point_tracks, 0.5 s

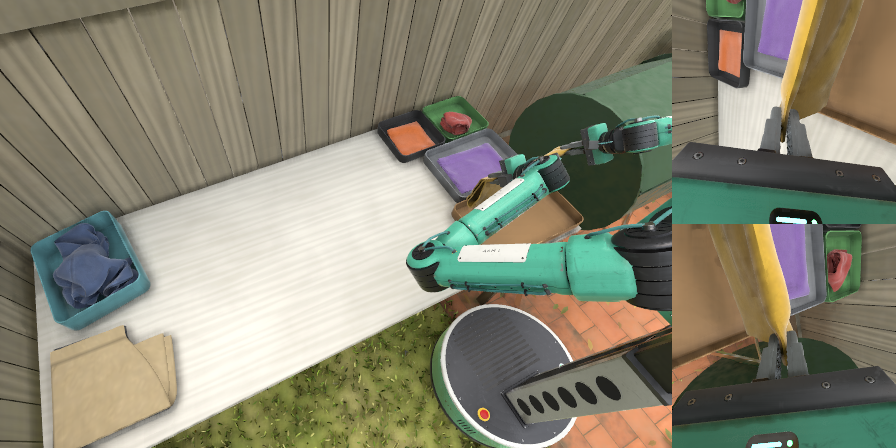R 741 -239 1155, -35 -3 94, -33 -93 -15, 8. L 478 -138 1085, -22 -8 97, 33 93 15, 8. Base. Camera 1067, 2 -53 -85
0: (604.3, 142.1, 1.042)
1: (566.2, 153.1, 1.157)
2: (564.2, 144.7, 1.153)
10: (521.8, 175.2, 0.968)
11: (494.2, 181.7, 1.087)
12: (491.7, 172.9, 1.083)
base: (0.000, 0.000, 0.000)

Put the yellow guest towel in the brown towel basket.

0: (604.1, 142.0, 1.042)
1: (565.9, 152.6, 1.157)
2: (564.1, 145.2, 1.153)
10: (521.5, 175.2, 0.968)
11: (493.9, 181.4, 1.087)
12: (491.6, 173.3, 1.083)
base: (0.000, -0.030, 0.000)
